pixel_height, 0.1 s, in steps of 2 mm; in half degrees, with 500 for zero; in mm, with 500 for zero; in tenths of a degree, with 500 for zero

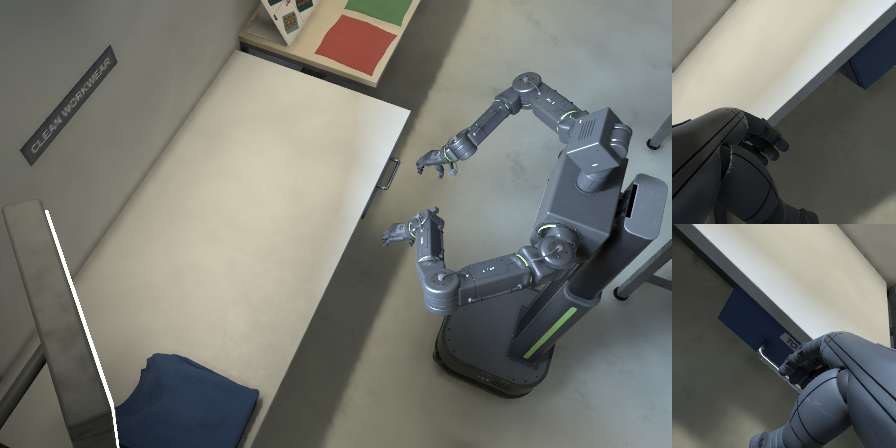R 384 1778 1200, 11 99 -5, -91 12 39, 58, tips 12 4 104, 18 74 105, 3 75 105, -10 75 102, -23 76 91. L 259 1747 917, 13 99 -5, 91 -14 -39, 58, tips 12 -4 104, 18 -75 105, 4 -74 105, -10 -75 102, -23 -77 91. Base. Camera 2641, 3 87 49, 100 -3 0

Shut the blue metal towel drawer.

done
